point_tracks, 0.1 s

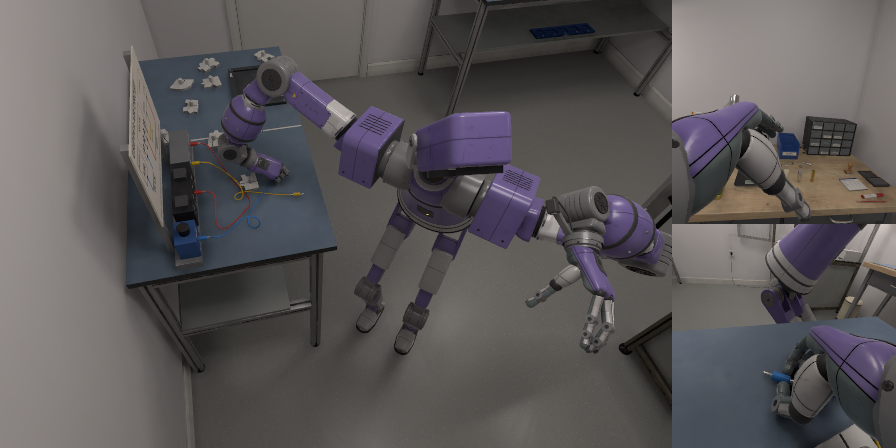R -203 -174 1559, 11 22 97, 94 31 -17, 3, tips 18 33 106, 19 59 108, 6 43 74, -10 40 66. L 384 168 783, -56 82 15, -42 -43 79, 96, tips 15 12 123, 21 -106 124, 4 -106 125, -13 -107 122. Base. Camera 1172, 4 -58 -81
0: (267.3, 160.2, 1.442)
1: (273.0, 171.5, 1.561)
2: (279.1, 173.5, 1.557)
3: (0.018, 0.033, 0.106)
4: (0.019, 0.059, 0.108)
5: (0.006, 0.043, 0.074)
6: (-0.010, 0.040, 0.066)
10: (602.6, 264.5, 0.765)
11: (531.8, 301.1, 0.829)
12: (586.7, 341.9, 0.736)
13: (0.015, 0.012, 0.123)
14: (0.021, -0.106, 0.124)
15: (0.004, -0.106, 0.125)
16: (-0.013, -0.107, 0.122)
base: (0.000, 0.000, 0.000)

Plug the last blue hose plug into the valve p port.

0: (267.2, 159.3, 1.439)
1: (273.3, 170.9, 1.557)
2: (278.7, 172.6, 1.554)
3: (0.017, 0.036, 0.106)
4: (0.019, 0.054, 0.108)
5: (0.006, 0.044, 0.074)
10: (602.3, 264.3, 0.765)
11: (531.5, 300.9, 0.829)
12: (586.4, 341.7, 0.736)
